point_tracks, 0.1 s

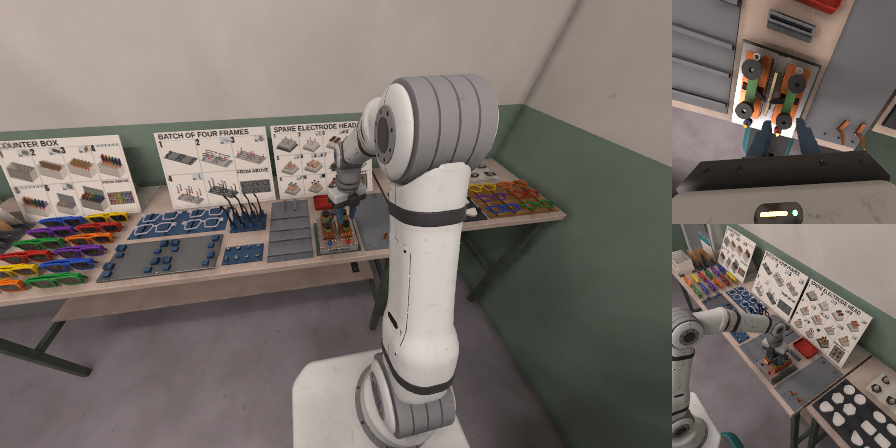R 34 -21 745, 0 72 70, 86 -35 37, 34. Base. Camera 616, 0 -71 -70
0: (346.7, 186.7, 0.662)
1: (338.2, 219.5, 0.735)
2: (352.0, 213.9, 0.756)
base: (0.000, 0.000, 0.000)

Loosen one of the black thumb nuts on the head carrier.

0: (346.5, 191.0, 0.673)
1: (340.6, 221.5, 0.751)
2: (349.4, 218.5, 0.762)
